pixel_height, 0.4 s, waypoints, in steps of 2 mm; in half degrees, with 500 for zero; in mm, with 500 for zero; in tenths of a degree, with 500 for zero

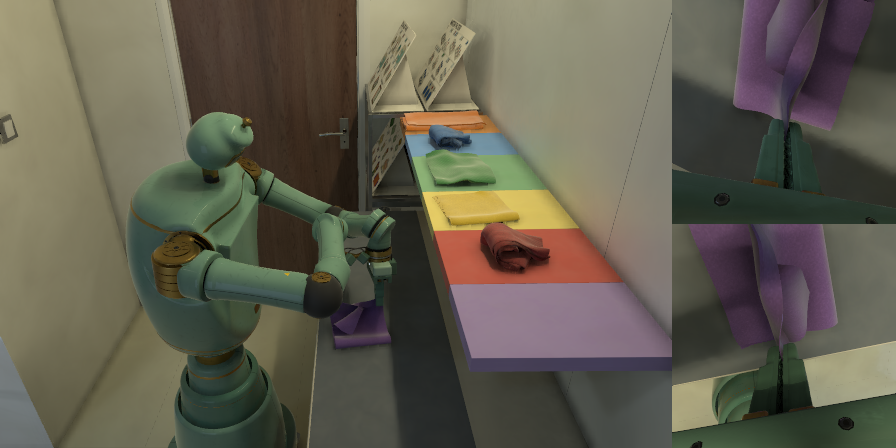R -29 830 1050, 4 98 -20, 9 -21 -97, 2. L 89 830 1061, 0 98 -21, -11 20 97, 3. Base. Camera 1767, -2 49 87, 100 3 0

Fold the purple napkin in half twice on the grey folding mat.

R336305463490500498501 L379301463490500499499 B500500500
